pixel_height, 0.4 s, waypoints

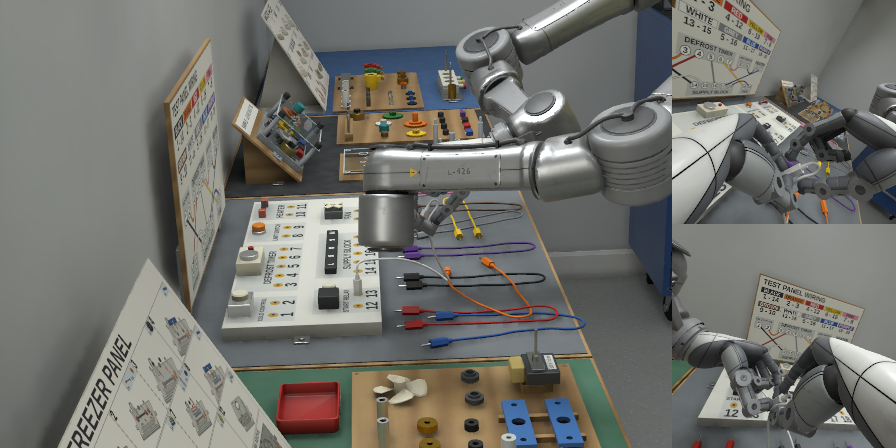R 110 584 1638, -47 85 -23, -85 -37 37, 10, tips 15 32 134, 17 70 135, 7 47 80, -11 43 71. L 98 604 1633, 62 48 62, 70 1 -71, 0, tips 18 -38 123, 19 -59 124, 7 -48 68, -11 -46 60. Base. Camera 734, -2 34 94, 100 5 0

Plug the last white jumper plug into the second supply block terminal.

R425210150500500500494t501505500i500497501m499500500r500500499 L418224129500500500501t502478490i505521487m500500501r500500500 B500500500
